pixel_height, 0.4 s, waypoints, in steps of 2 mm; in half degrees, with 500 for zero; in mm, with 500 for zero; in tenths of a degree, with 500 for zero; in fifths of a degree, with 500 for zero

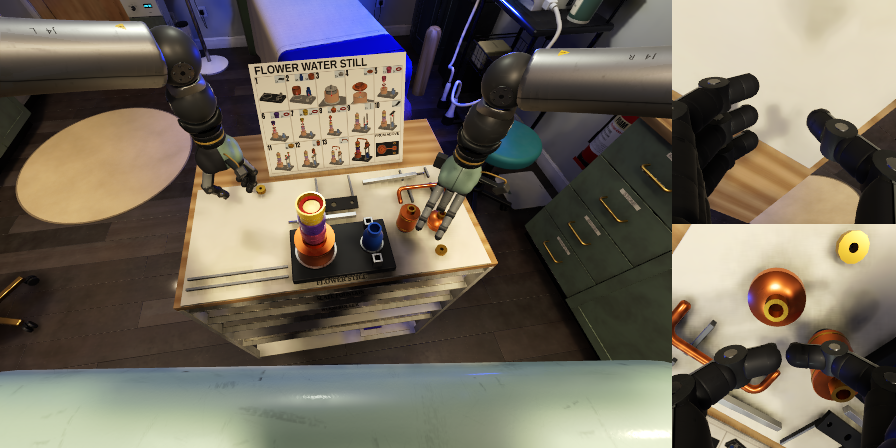R 262 548 410, 0 100 0, -53 0 -85, 2, tips 0 -11 129, 23 103 129, 0 9 131, -23 102 129. L -244 522 436, 0 100 1, -74 0 -67, 34, tips 0 26 145, 23 -26 147, 0 -26 147, -23 -26 147. Base. Head -1 57. Camera 1515, 0 84 54, 100 0 0

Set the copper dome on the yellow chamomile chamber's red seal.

R446205478500503499532t500484500i500499500m500517500r500500500 L233187496500500500506t500503501i500499500m500498500r500498500 B500500500 E500499
